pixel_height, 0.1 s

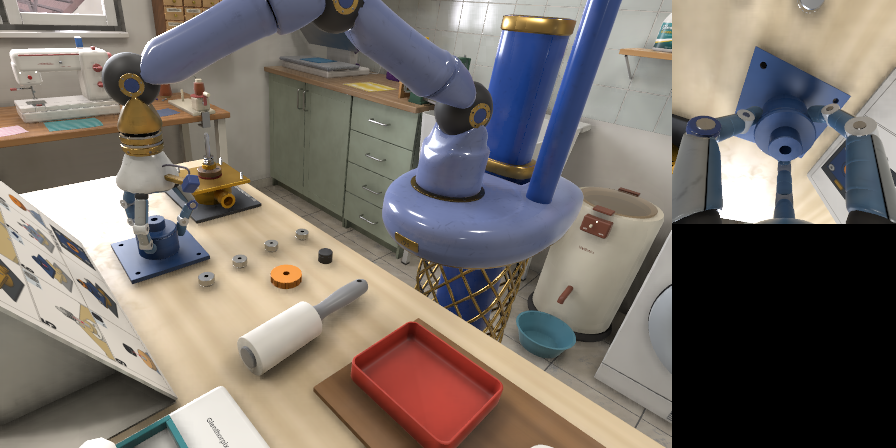R -283 366 601, 0 100 0, -83 0 -56, 57, tips 0 -35 145, 32 20 146, -32 19 146. Base. Camera 410, 3 48 88, 100 -6 0

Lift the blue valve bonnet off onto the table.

R157233043500500500485t500524491i465483483m536484483 B500500500
